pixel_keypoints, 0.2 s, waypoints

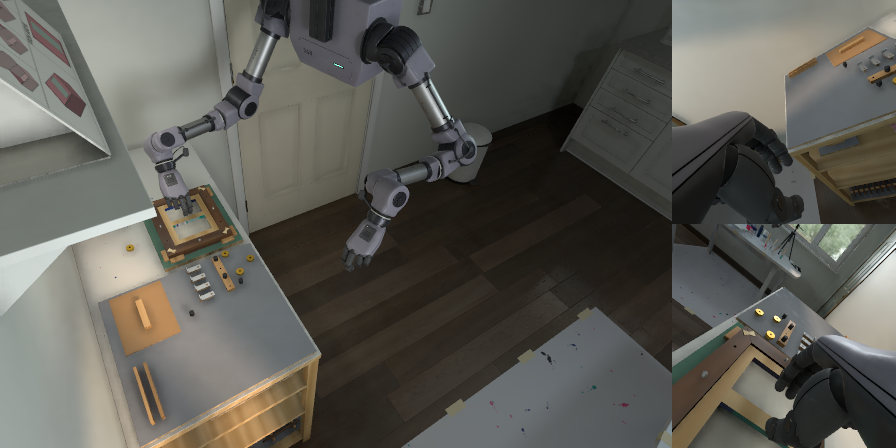R -515 -56 1428, -4 71 70, 54 60 -58, 30, tips 15 24 124, 22 69 126, 5 69 125, -11 40 66, -27 37 59. L 53 101 1193, -9 67 73, 62 -54 57, 34, tips 15 -23 124, 23 -71 125, 5 -71 125, -11 -40 66, -27 -38 60. Base. Camera 1142, 8 -67 -73

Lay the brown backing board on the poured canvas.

R342433500348469498352479502t500500500i500501500m500499500r500500499l500500500 L523510500524542502511561498t500500500i500500500m500500499r500500500l500500499 B507515520
